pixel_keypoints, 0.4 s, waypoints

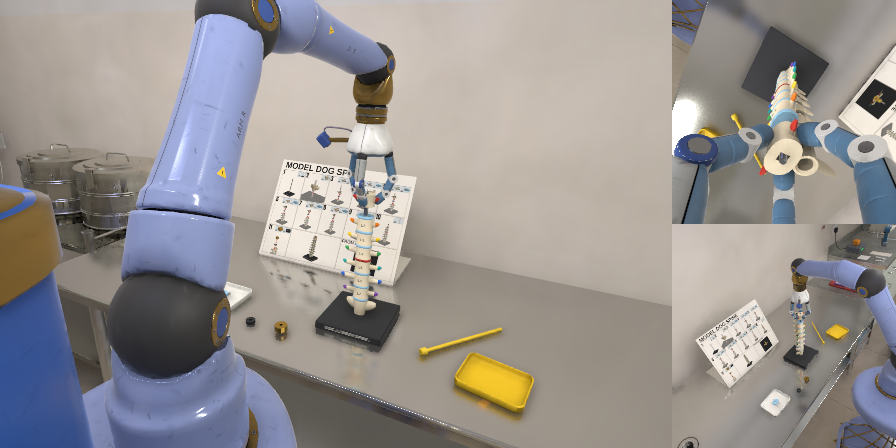R 62 -54 825, -3 94 35, 41 -31 86, 24, tips 0 -18 146, 17 10 147, -19 11 146. Base. Camera 525, 4 -94 -35

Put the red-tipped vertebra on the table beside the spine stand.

R533352490528445497532440483t500510496i486492493m513493494 B500500500
